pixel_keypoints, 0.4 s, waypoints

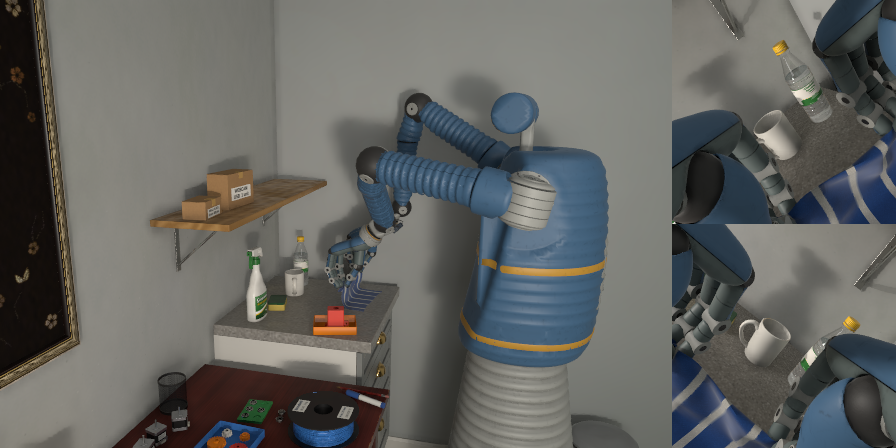R 95 182 2299, -12 96 25, -98 -15 10, 0, tips 27 66 195, 38 88 199, 7 83 197, -22 83 194. L 35 223 2126, -11 96 25, 87 21 -44, 0, tips 27 -65 196, 37 -88 199, 7 -84 197, -22 -84 194. Camera 1637, 0 -98 -21

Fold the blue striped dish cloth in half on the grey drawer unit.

R534527494529567496524565496t502518493i499487495m501498499r500501500 L517545495513589496507585498t502481493i499514495m500501499r500499500
